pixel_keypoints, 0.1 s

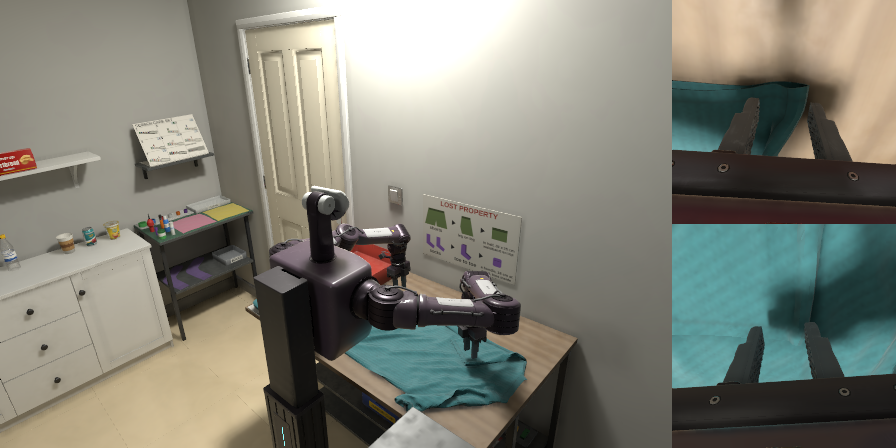R 477 450 1555, 8 92 39, 29 35 -89, 36. L 290 291 1984, 11 94 33, 72 -31 62, 44. Base. Camera 1100, -7 -92 -39

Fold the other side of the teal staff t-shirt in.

R632644505626678506633694505 L564557502570589502561597503 B500500500
